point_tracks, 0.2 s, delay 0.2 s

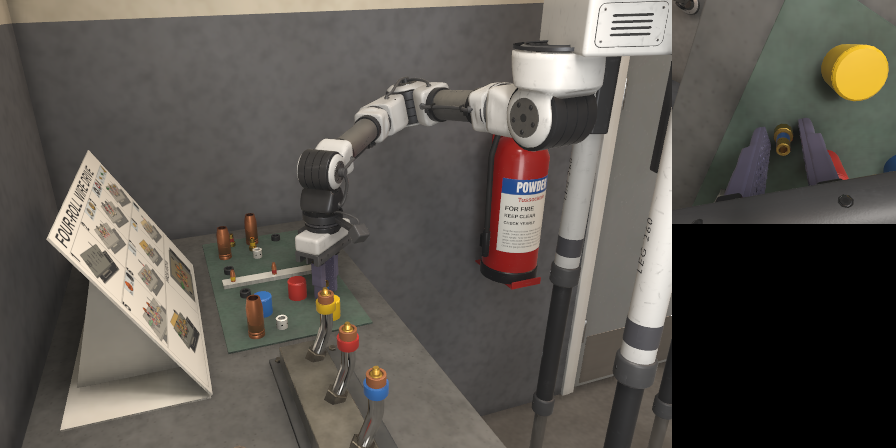R -18 117 977, 3 92 38, -51 34 -79, 28. Base. Camera 494, -3 -92 -38
0: (322.4, 226.4, 0.931)
1: (331.8, 281.7, 0.996)
2: (318.0, 293.1, 0.958)
base: (0.000, 0.000, 0.000)

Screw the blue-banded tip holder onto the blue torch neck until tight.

0: (322.3, 226.4, 0.931)
1: (329.7, 283.4, 0.990)
2: (320.1, 291.3, 0.964)
